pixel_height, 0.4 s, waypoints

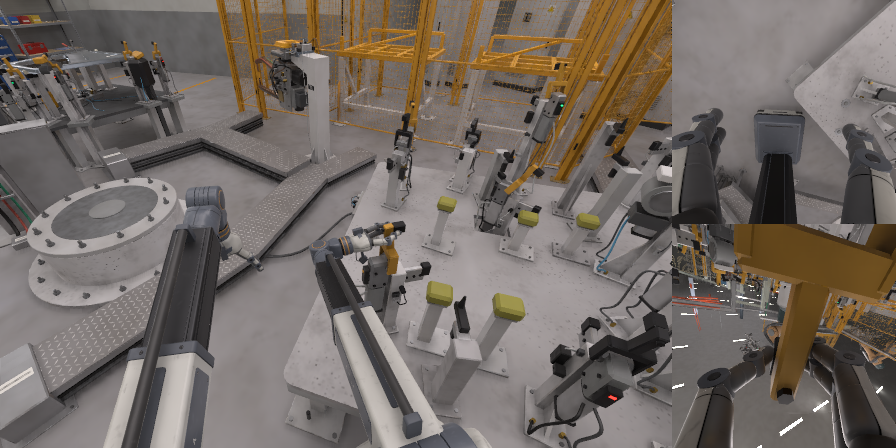R 185 602 702, 95 -13 27, -23 27 93, 17, tips 0 -18 145, 12 15 146, -12 17 146. L -280 598 512, 0 100 0, 89 0 45, 126, tips 0 75 145, 12 -74 147, -12 -74 147. Camera 1137, 0 63 78, 100 0 0

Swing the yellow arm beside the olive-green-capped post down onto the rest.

R396230533496499515485t500527486i500482492m500479491 L230276539500500500500
